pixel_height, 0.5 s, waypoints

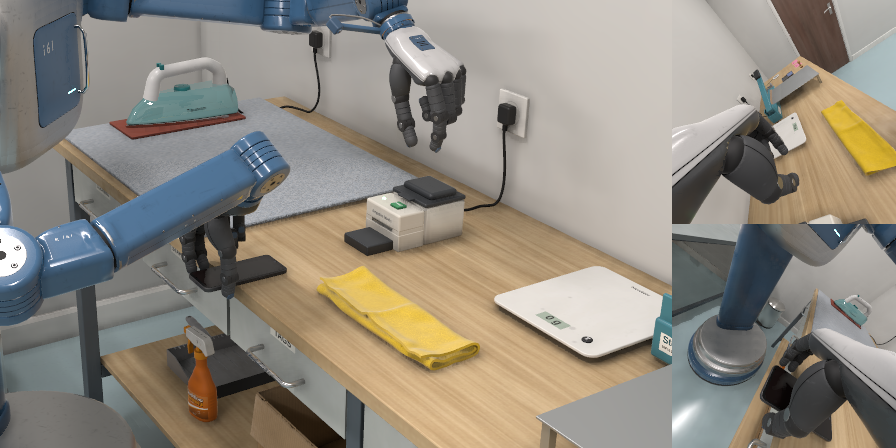R -203 847 1762, -1 100 1, -55 -1 84, 92, tips 21 10 176, 34 123 178, 9 123 177, -14 57 93, -30 56 85. L 166 619 1855, 8 99 -11, -62 14 77, 22, tips 21 -36 176, 22 -96 178, 9 -62 105, -14 -57 94, -30 -56 84. Camera 861, 1 39 92, 100 -2 0

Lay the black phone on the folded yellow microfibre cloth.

R212273014500500500492t500505500i500494500m500496500r500500500l500500500 L422138242500500500499t500500500i500500500m500500500r500500499l500500500
